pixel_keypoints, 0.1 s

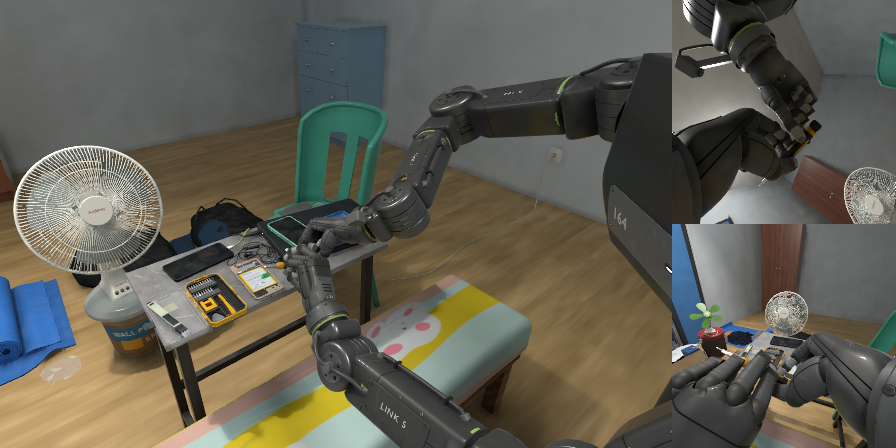R -58 66 728, -57 81 16, -58 -53 62, 5, tips 12 26 104, 13 49 105, 5 37 53, -9 36 47, -18 35 43. L -78 71 704, -72 -18 67, -23 97 1, 10, tips 13 -28 104, 20 -52 106, 6 -50 105, -8 -34 51, -18 -33 46. Camera 602, 0 -87 -50

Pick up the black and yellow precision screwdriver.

R505472500471561497462546502t500499500i500501500m500500501r500499500l500500500 L505590500453569500455553500t501489496i499507498m500505498r500500499l501499498
